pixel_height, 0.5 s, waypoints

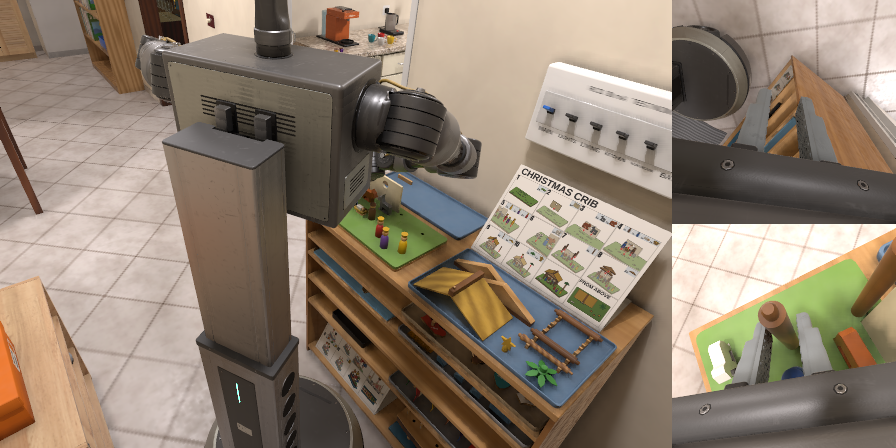R 82 769 1289, -27 71 65, 93 0 38, 24. L -284 728 1281, 0 100 0, 47 0 88, 25. Base. Camera 862, 2 59 80, 100 -4 0

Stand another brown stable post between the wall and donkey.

R361154212491499494500 L245169134 B500500501
